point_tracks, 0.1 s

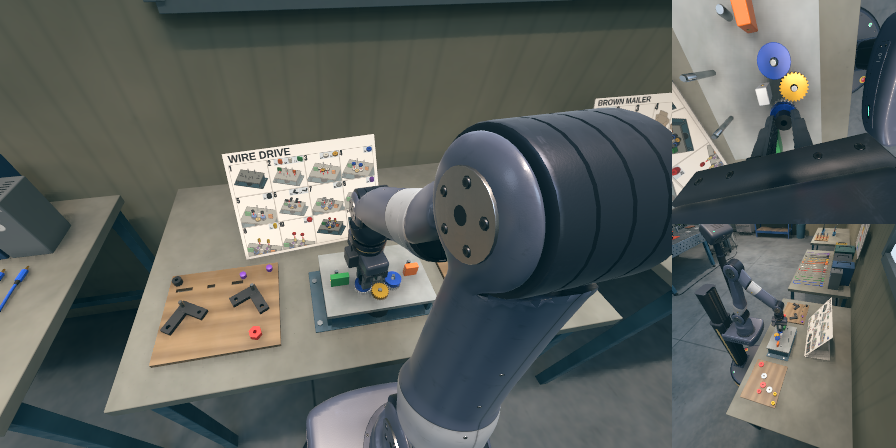R 64 125 661, 0 70 72, 30 68 -66, 22. Base. Head -10 46. Camera 677, 0 -70 -72
0: (367.0, 243.9, 0.575)
1: (359.5, 270.3, 0.675)
2: (366.1, 285.0, 0.647)
base: (0.000, 0.000, 0.000)
head: (-0.170, 0.802)

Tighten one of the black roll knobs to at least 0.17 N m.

0: (367.1, 243.2, 0.575)
1: (363.4, 273.3, 0.668)
2: (362.4, 280.6, 0.654)
